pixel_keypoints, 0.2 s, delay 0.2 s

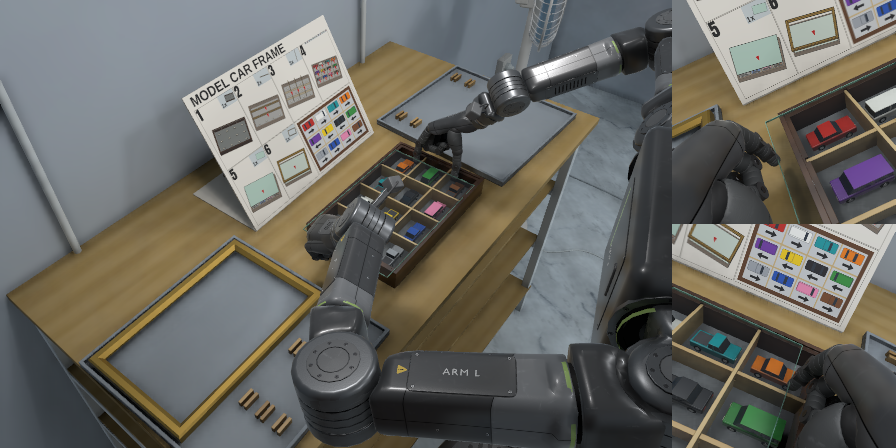R 216 -129 1285, -17 85 49, -78 -42 47, 55, tips 10 -1 124, 12 94 125, 6 44 72, -10 40 65, -22 39 59. L 11 52 1105, 21 52 83, 79 41 -46, 54, tips 9 0 124, 12 -95 125, 6 -44 73, -10 -40 65, -21 -39 58. Base. Camera 868, -1 -71 -71

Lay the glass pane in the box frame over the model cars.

R613331504611416506585398503t506500500i504499500m500500500r500500500l501500500 L490496495518556499490531496t506500500i503503500m500500501r500500501l501500501 B500500500
